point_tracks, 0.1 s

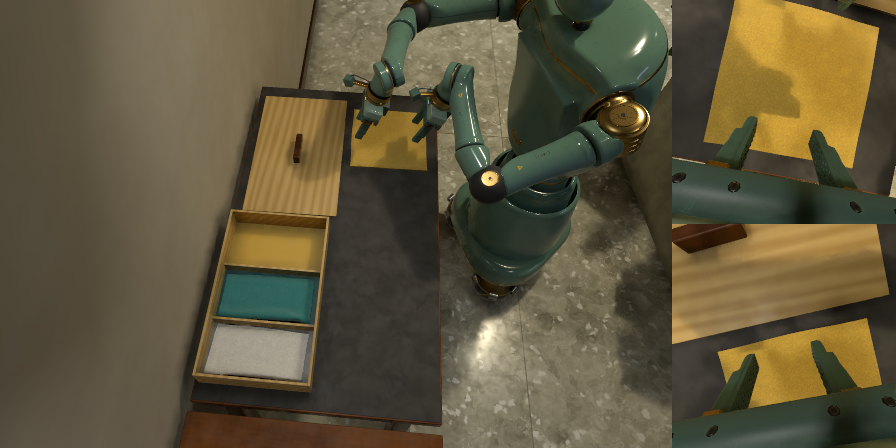R 69 -282 1443, -31 47 83, 8 -86 51, 60. L 231 -271 1437, -37 45 81, 8 -86 51, 60. Base. Camera 1958, 0 -51 -86
0: (374.9, 96.5, 1.344)
1: (358.4, 135.4, 1.423)
2: (359.9, 114.3, 1.464)
10: (438.5, 101.1, 1.340)
11: (415.9, 117.7, 1.458)
12: (415.9, 138.9, 1.417)
base: (0.000, 0.000, 0.000)

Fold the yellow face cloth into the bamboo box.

0: (375.5, 98.6, 1.357)
1: (359.1, 137.0, 1.436)
2: (360.7, 116.0, 1.477)
10: (438.6, 102.9, 1.352)
11: (416.2, 119.2, 1.470)
12: (416.2, 140.2, 1.429)
